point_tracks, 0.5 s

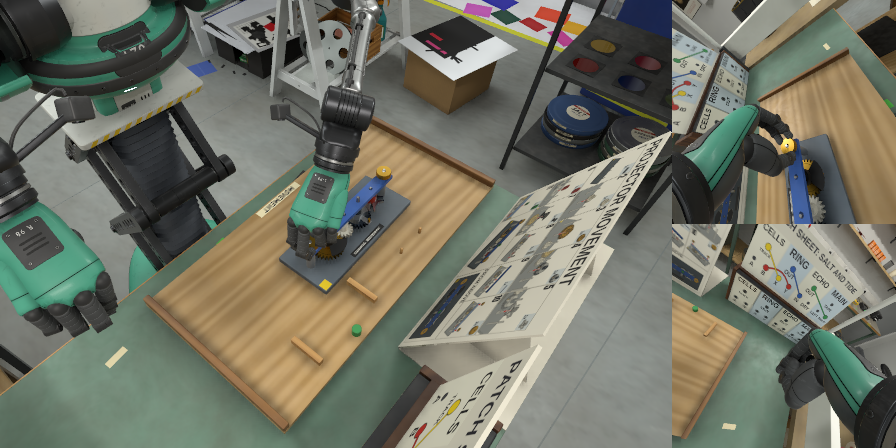R -248 89 511, -1 61 79, 71 56 -42, 0, tips 21 44 80, 17 48 124, 6 44 75, -10 40 66, -22 38 59. L -42 26 769, -1 61 79, 42 -72 56, 18, tips 16 -29 124, 25 -63 126, 5 -63 124, -10 -42 57, -22 -42 51. Base. Camera 724, 1 -61 -79
0: (53.4, 241.1, 0.416)
1: (100.2, 300.0, 0.515)
2: (109.6, 311.8, 0.507)
3: (0.021, 0.044, 0.080)
4: (0.017, 0.048, 0.124)
5: (0.006, 0.044, 0.075)
6: (-0.010, 0.040, 0.066)
7: (-0.022, 0.038, 0.059)
10: (305.9, 190.0, 0.674)
11: (314.3, 230.7, 0.779)
12: (303.7, 248.1, 0.758)
13: (0.016, -0.029, 0.124)
14: (0.025, -0.063, 0.126)
15: (0.005, -0.063, 0.124)
16: (-0.010, -0.042, 0.057)
17: (-0.022, -0.042, 0.051)
base: (0.000, 0.000, 0.000)

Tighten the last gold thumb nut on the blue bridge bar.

0: (53.4, 241.3, 0.416)
1: (100.2, 300.1, 0.515)
2: (109.6, 311.9, 0.507)
4: (0.017, 0.047, 0.125)
7: (-0.022, 0.038, 0.060)
10: (306.4, 189.9, 0.674)
11: (316.4, 238.8, 0.770)
12: (302.0, 240.3, 0.768)
13: (0.017, -0.059, 0.112)
14: (0.021, -0.045, 0.119)
15: (0.005, -0.050, 0.119)
16: (-0.010, -0.043, 0.056)
17: (-0.021, -0.041, 0.052)
